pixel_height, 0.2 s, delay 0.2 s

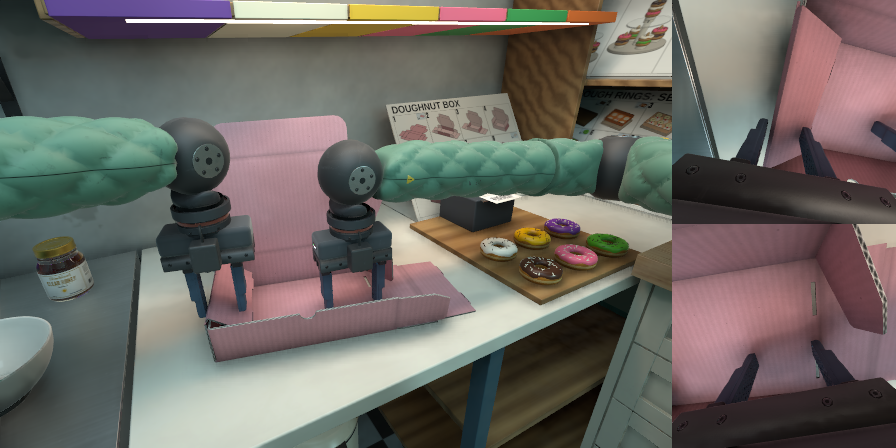R 13 339 466, 0 100 0, 96 0 29, 70. L -173 295 407, 0 100 0, 98 0 20, 43. Base. Camera 354, -2 40 91, 100 4 0

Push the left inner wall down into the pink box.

R352299013500500500501 L221305055500500500490 B500500500
